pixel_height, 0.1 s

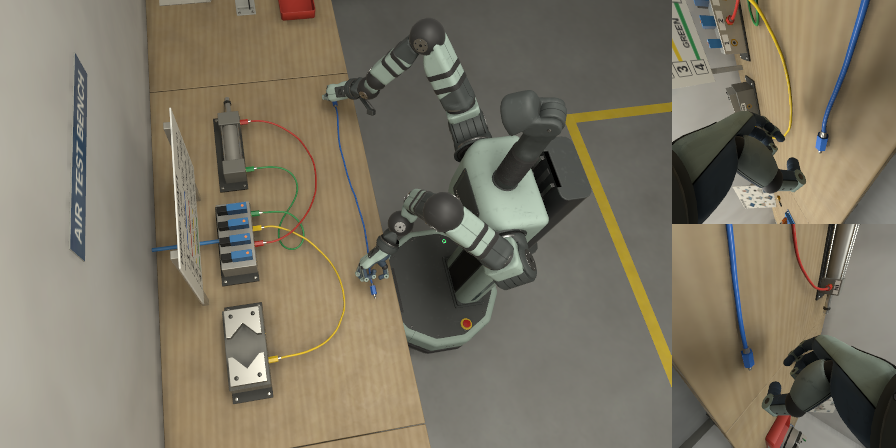R 89 1458 1115, -1 72 69, -97 17 -19, 17, tips 14 19 90, 14 60 92, 5 36 62, -8 34 55. L 198 1458 452, 21 72 -66, 98 -17 12, 17, tips 14 -19 91, 14 -60 92, 5 -37 62, -8 -34 55. Base. Camera 1522, 6 92 40, 100 -6 0

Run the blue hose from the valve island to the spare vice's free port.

R335093048500503500501t500500500i500500500m500500500r500500500 L373282047500496500501t500500500i500500500m501501500r500500500 B500500500
